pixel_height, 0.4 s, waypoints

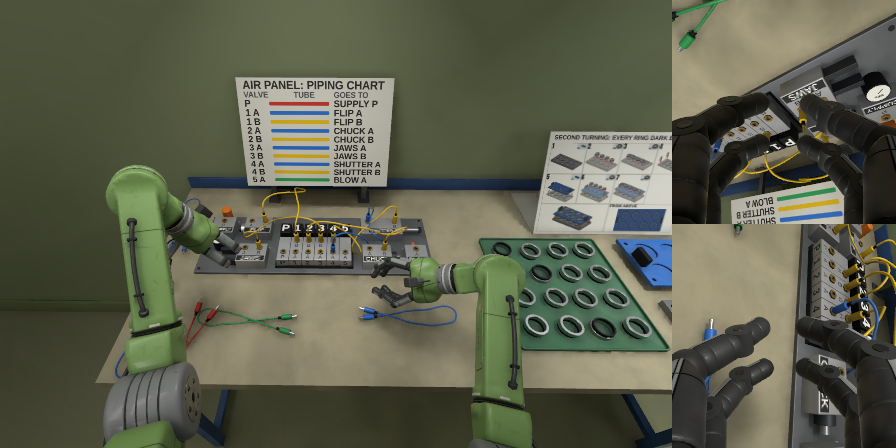R 104 634 431, -73 58 36, -9 -60 80, 18, tips 19 -17 147, 18 17 146, -18 17 146, -18 -17 147. L -252 564 465, 21 93 31, -82 0 57, 22, tips 18 19 146, 18 -19 147, -18 -19 146, -18 19 147. Base. Head 0 46. Camera 743, 0 72 70, 100 0 0

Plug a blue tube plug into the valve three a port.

R375289089469519536499t500500500i500499500m500500500r500500499 L222250179500500500499t500499500i500500500m500499500r500501500
